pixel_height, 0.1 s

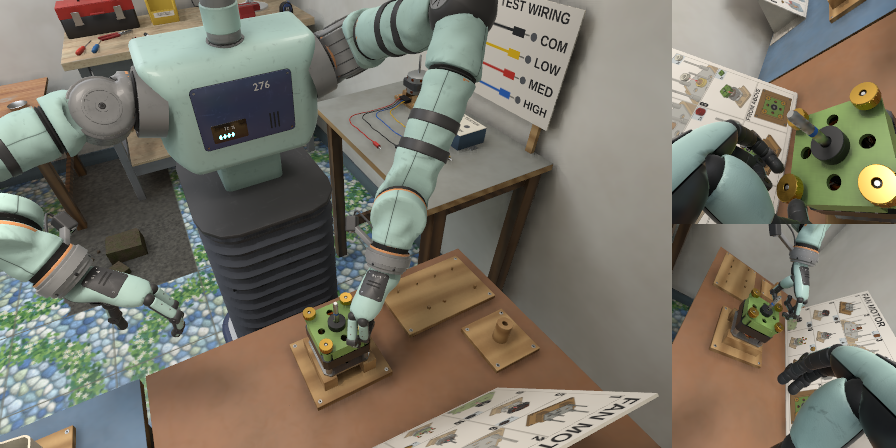R -274 452 324, 0 100 0, 100 0 -8, 65, tips 12 1 104, 20 78 105, 5 79 105. L 19 548 368, 0 100 0, 44 0 90, 18, tips 15 -18 91, 14 -61 92, 5 -36 61. Base. Camera 664, -3 66 75, 100 5 0

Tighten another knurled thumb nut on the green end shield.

R148323212500500500501t500500500i500501500m500500500 L363319143500497500501t499500500i500500500m500500501 B500500500
